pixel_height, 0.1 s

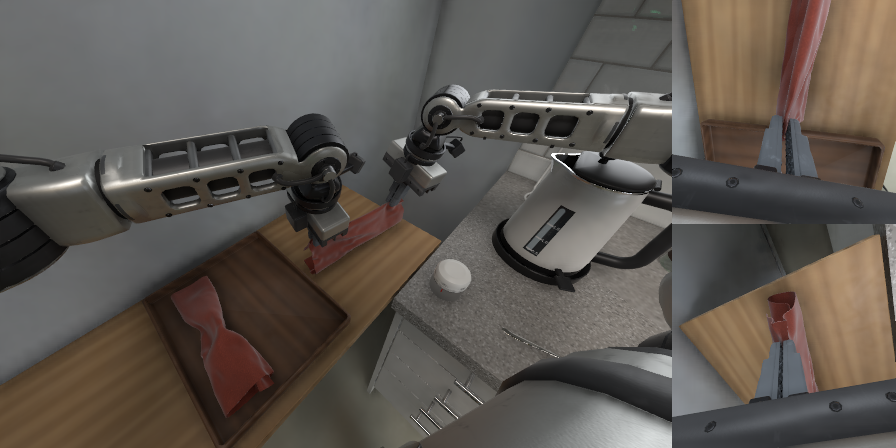R 127 351 430, -21 97 13, 55 23 -80, 2. L -37 344 312, -7 97 23, 55 23 -81, 6. Base. Head -22 45. Camera 444, 0 71 71, 100 0 0

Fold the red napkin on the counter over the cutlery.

R391195098500500500498 L314233104500500500499 B500500500 E500500
